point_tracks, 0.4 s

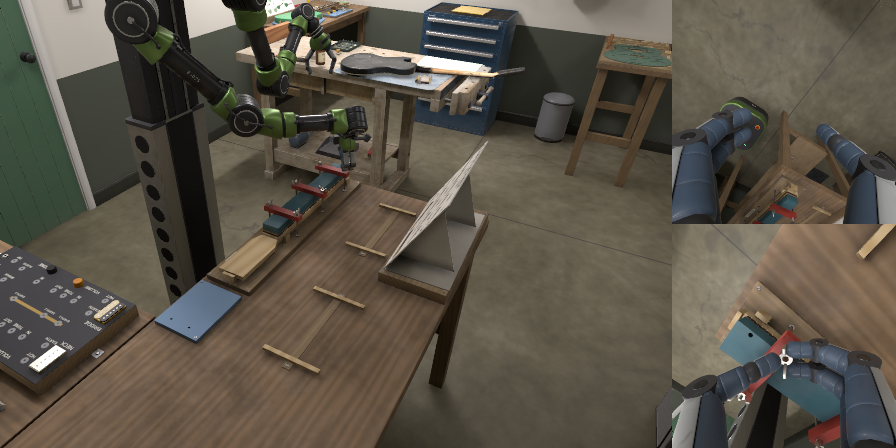R 31 -203 1709, -4 75 66, 28 65 -71, 4, tips 0 -12 129, 12 10 130, -12 9 130. L -67 -660 2067, -2 82 57, 100 1 3, 71, tips 0 45 145, 12 -43 146, -12 -44 146. Base. Camera 1787, 2 -82 -57
0: (345.6, 136.5, 1.629)
1: (342.8, 163.9, 1.717)
2: (344.8, 167.7, 1.700)
3: (0.000, -0.012, 0.129)
4: (0.012, 0.010, 0.130)
5: (-0.012, 0.009, 0.130)
10: (319.4, 40.3, 1.998)
11: (330.0, 69.4, 2.068)
12: (308.7, 69.1, 2.065)
13: (0.000, 0.045, 0.145)
14: (0.012, -0.043, 0.146)
15: (-0.012, -0.044, 0.146)
base: (0.000, 0.000, 0.000)

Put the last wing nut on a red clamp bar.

0: (345.4, 137.3, 1.631)
1: (342.8, 164.9, 1.717)
2: (344.5, 168.1, 1.703)
3: (0.000, -0.008, 0.127)
4: (0.012, 0.006, 0.128)
5: (-0.012, 0.007, 0.129)
10: (319.4, 40.4, 1.998)
11: (330.1, 69.5, 2.068)
12: (308.8, 69.2, 2.066)
13: (0.000, 0.046, 0.145)
15: (-0.012, -0.043, 0.146)
